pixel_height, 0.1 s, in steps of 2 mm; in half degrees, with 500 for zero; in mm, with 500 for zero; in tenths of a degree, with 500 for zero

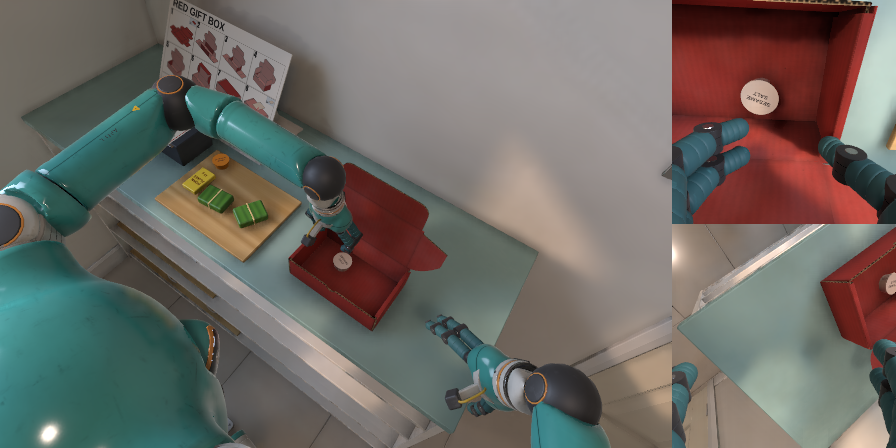R 242 657 177, -14 91 39, -41 -41 82, 126, tips 0 -75 145, 12 74 147, -12 74 147. L 43 717 464, 13 98 17, -80 0 59, 51, tips 0 35 145, 12 -34 147, -12 -33 146. Base. Camera 1645, 5 82 56, 100 -7 0

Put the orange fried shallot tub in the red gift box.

R455364494500500500500t500500501i500500500m500500500 L313222467500500501501t500500500i500500500m500500500
